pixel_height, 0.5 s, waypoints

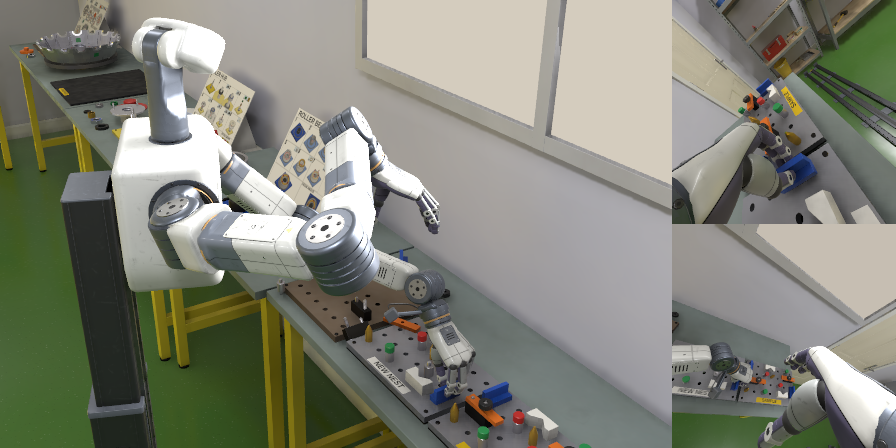R 115 672 1345, 0 100 0, 99 0 16, 96, tips 15 -12 123, 21 106 124, 4 106 125, -13 107 122, -28 104 102. L 233 1084 1390, 4 100 -2, -51 4 86, 5, tips 15 -36 124, 24 -56 125, 7 -56 125, -10 -42 56, -22 -42 51. Base. Camera 1126, 0 44 90, 100 1 0

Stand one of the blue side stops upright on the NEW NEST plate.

R399224454 L447389034500500500495t501492498i499503499m500504498r500500500l501501501 B500500500
